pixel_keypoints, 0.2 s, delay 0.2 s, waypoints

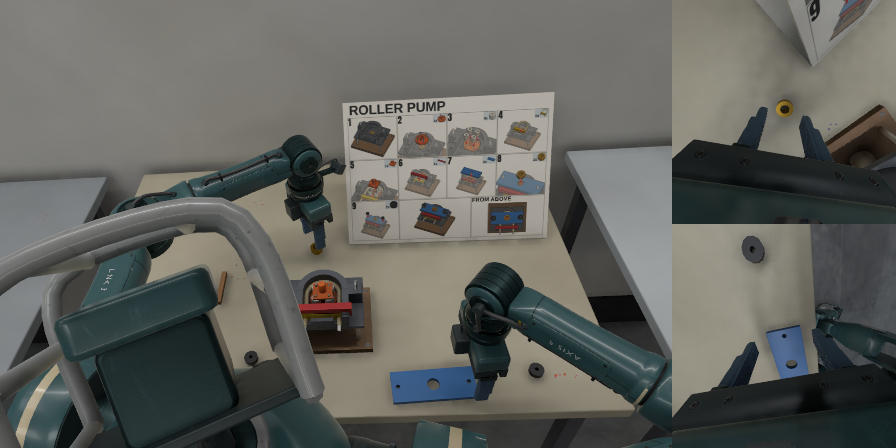R 227 237 828, 7 71 70, 5 70 -71, 76. L -47 24 1068, 8 71 70, 50 58 -64, 46. Base. Camera 814, -7 -71 -70

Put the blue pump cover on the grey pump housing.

R646654502630678502644757502 L470451500484530500470502500 B500500500
